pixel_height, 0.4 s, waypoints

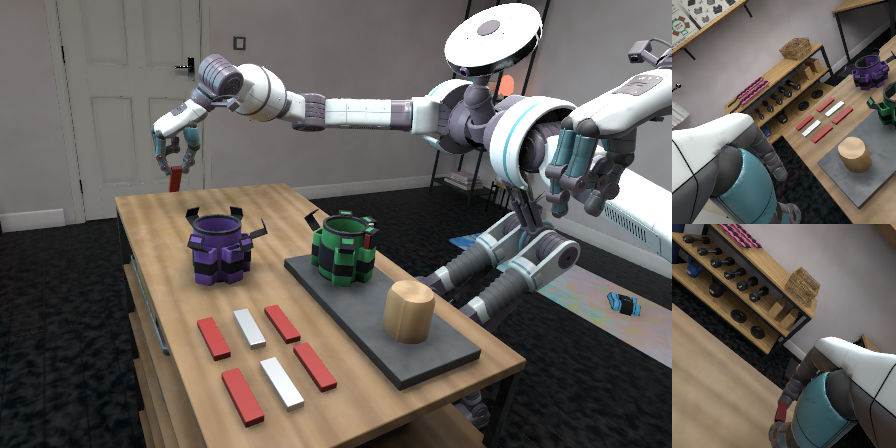R -373 335 1067, -7 99 13, -85 1 -53, 9, tips 23 37 153, 25 77 155, 9 56 79. L 327 159 522, 0 100 0, 94 0 33, 19, tips 22 -31 153, 22 -86 155, 8 -54 93. Camera 463, 4 39 92, 100 -10 0

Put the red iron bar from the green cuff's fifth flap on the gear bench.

R171182083502501502491t503522493i503478492m500500500 L579201304500500500501t500500500i500500500m500500500
